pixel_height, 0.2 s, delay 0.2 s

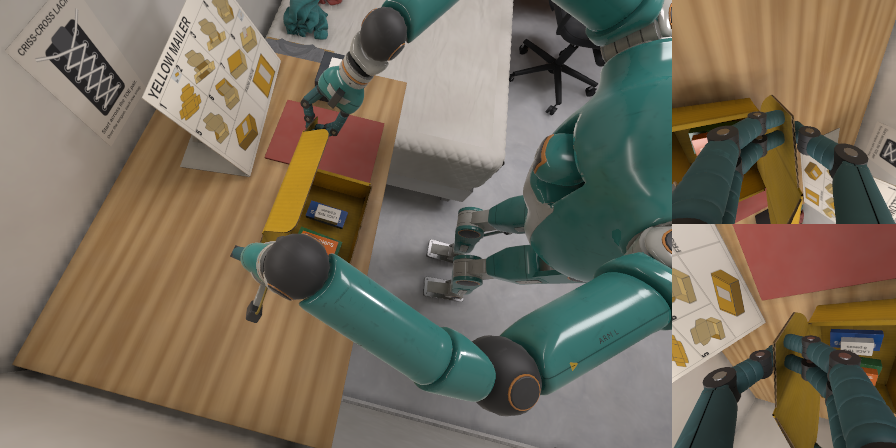R -20 546 424, -47 88 -6, 80 40 -44, 0, tips 0 -9 145, 12 7 146, -12 7 146. L -115 545 123, -38 90 22, -86 -43 29, 0, tips 0 10 145, 12 -7 146, -12 -6 146. Base. Camera 741, 5 94 34, 100 -5 0

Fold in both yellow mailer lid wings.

R317126195486518505500t500523486i500480490m500483491 L260263195517481496500t500477487i500520490m500517491
